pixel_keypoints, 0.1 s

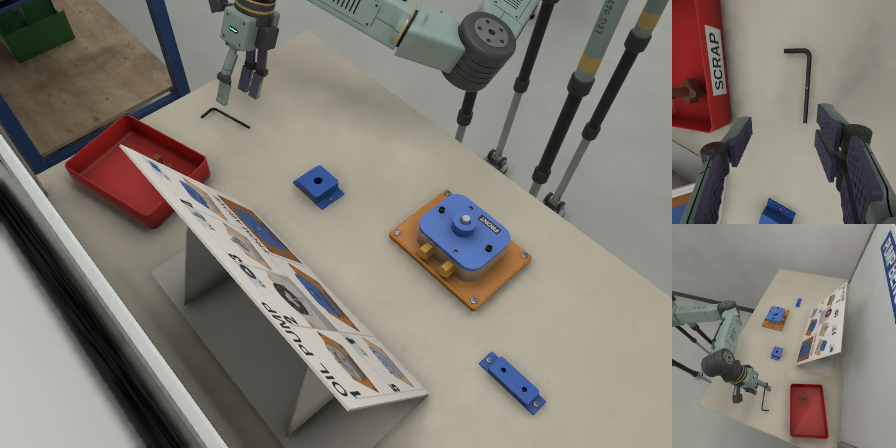R -176 -238 997, -29 73 61, 53 -41 74, 60. Base. Camera 766, -1 -57 -82

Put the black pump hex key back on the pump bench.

R427185482383279465410275475
